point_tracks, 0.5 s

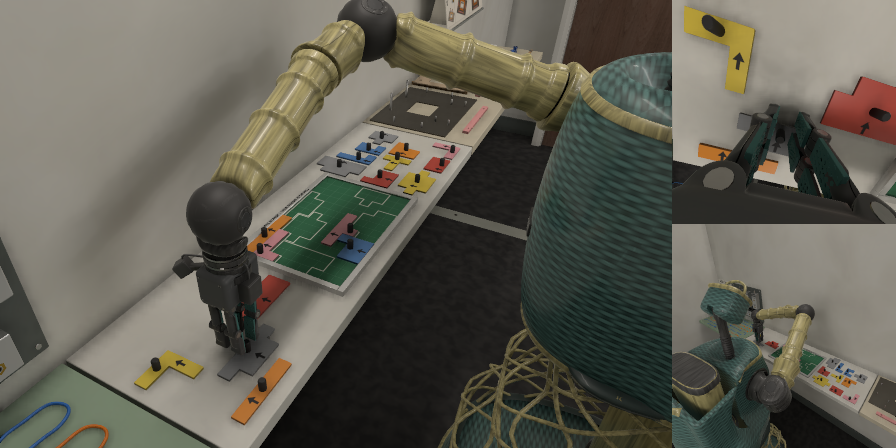R -159 175 837, 0 82 57, 48 -50 72, 24. Camera 657, 1 -82 -57
0: (227.7, 274.8, 0.769)
1: (227.5, 341.0, 0.821)
2: (244.4, 323.3, 0.853)

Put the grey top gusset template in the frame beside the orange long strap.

0: (228.2, 277.9, 0.772)
1: (231.2, 340.1, 0.831)
2: (241.5, 329.2, 0.850)
